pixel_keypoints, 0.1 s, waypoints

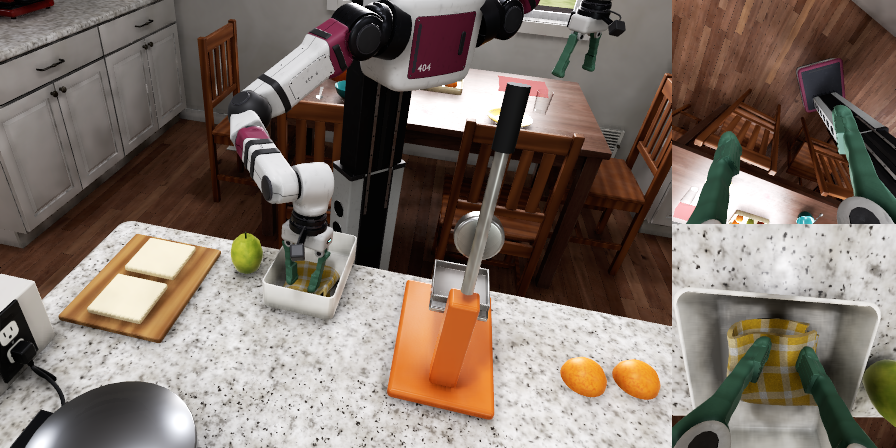R -64 108 976, -11 86 49, -90 -29 31, 30. L 569 -371 1194, -6 81 58, -85 27 -46, 100. Camera 694, 6 -81 -58

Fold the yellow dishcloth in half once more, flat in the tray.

R471498497479584497453570499 L753188500
